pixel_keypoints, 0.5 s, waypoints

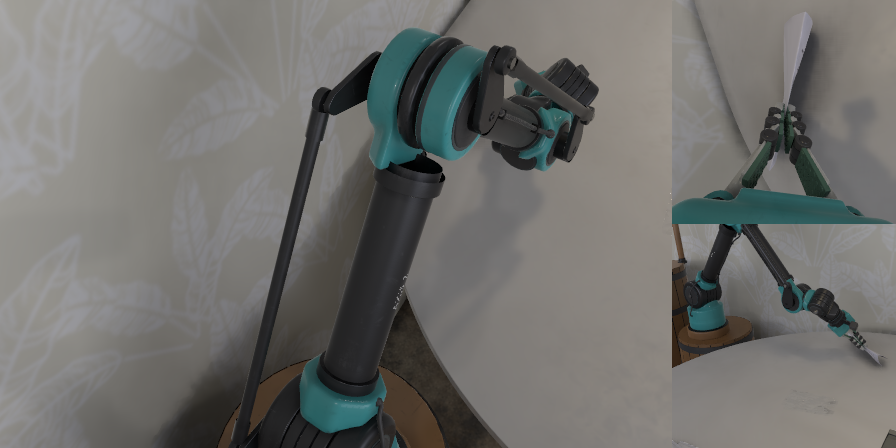R 333 -218 1352, -7 -5 100, 33 94 7, 2. Camera 1810, -16 -56 -81

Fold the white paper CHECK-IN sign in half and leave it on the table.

R698327504670306499679352505
